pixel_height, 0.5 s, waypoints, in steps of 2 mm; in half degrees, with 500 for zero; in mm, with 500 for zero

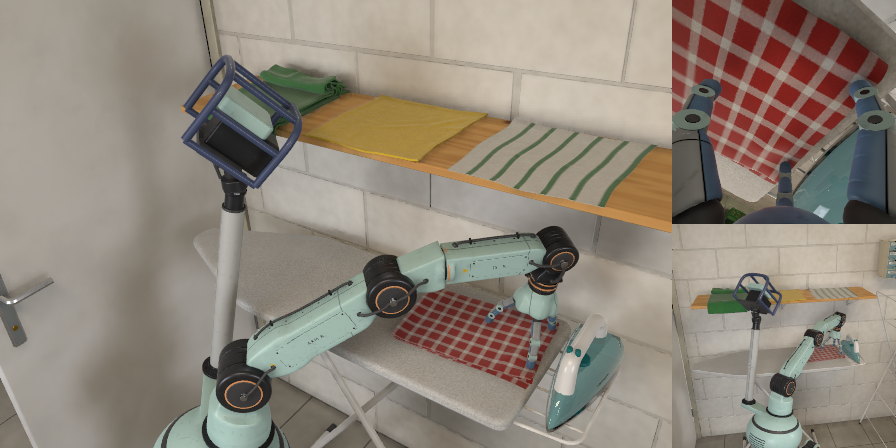R 358 963 1094, -15 98 11, 81 19 -55, 142, tips 0 -82 146, 72 44 146, -73 44 145. Camera 1866, -4 50 86, 100 7 0

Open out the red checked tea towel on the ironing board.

R521327457501497501499t500506500i496496500m512491503
